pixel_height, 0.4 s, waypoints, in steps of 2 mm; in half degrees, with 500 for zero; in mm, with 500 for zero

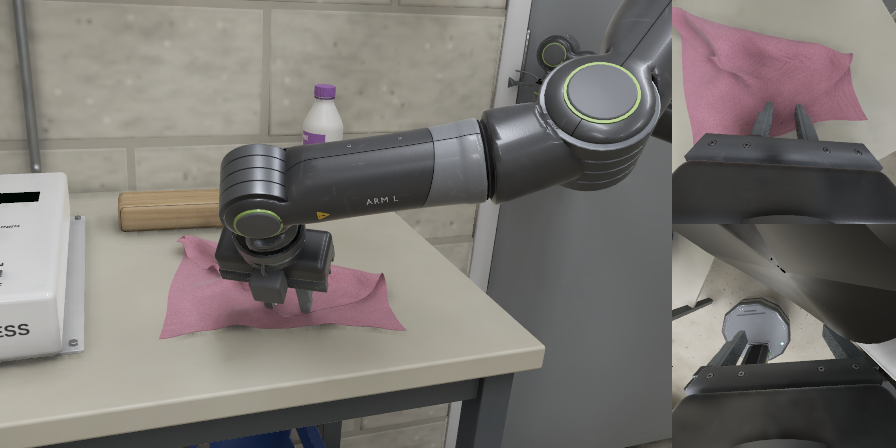R 418 352 1281, 0 100 0, 45 0 90, 110. L -34 365 689, 11 81 58, 98 -1 -18, 31. Camera 1207, 2 37 93, 100 -6 0

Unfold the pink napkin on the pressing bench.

R539161427500500500500 L285301418500500501475
